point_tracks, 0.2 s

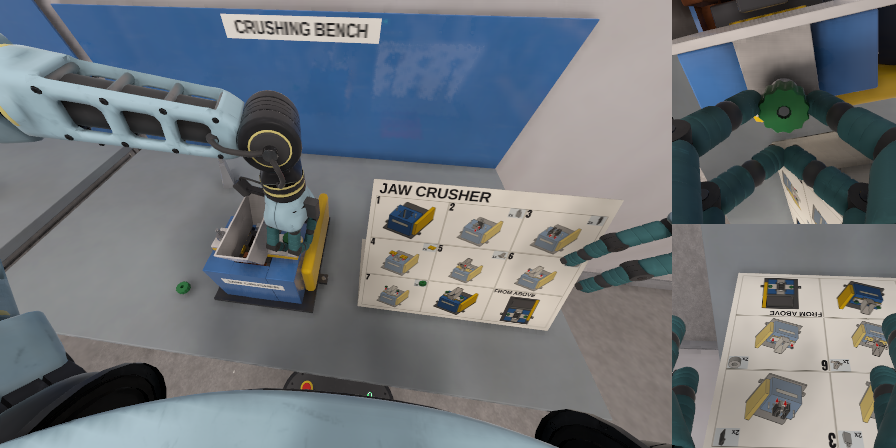R 387 66 290, 0 61 79, -100 -7 5, 112, tips 19 -66 131, 19 66 131, -19 66 131, -19 -66 131. L -73 31 428, 0 61 80, 34 -75 57, 23, tips 19 20 131, 19 -20 131, -19 -6 127, -19 6 127. Camera 542, 0 -61 -79
0: (780.2, 215.4, 0.195)
1: (689.1, 278.5, 0.286)
2: (580.3, 270.2, 0.294)
3: (0.019, -0.066, 0.131)
4: (0.019, 0.066, 0.131)
5: (-0.019, 0.066, 0.131)
6: (-0.019, -0.066, 0.131)
10: (286.0, 194.6, 0.333)
11: (301.7, 230.3, 0.440)
12: (291.8, 248.2, 0.416)
13: (0.019, 0.020, 0.131)
14: (0.019, -0.020, 0.131)
15: (-0.019, -0.006, 0.127)
16: (-0.019, 0.006, 0.127)

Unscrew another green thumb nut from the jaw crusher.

0: (779.7, 215.3, 0.195)
1: (688.7, 278.4, 0.287)
2: (580.2, 270.0, 0.294)
10: (287.7, 190.0, 0.336)
11: (298.3, 229.1, 0.440)
12: (297.8, 241.3, 0.423)
13: (0.018, 0.012, 0.129)
14: (0.019, -0.004, 0.126)
15: (-0.019, -0.005, 0.127)
16: (-0.019, 0.005, 0.127)
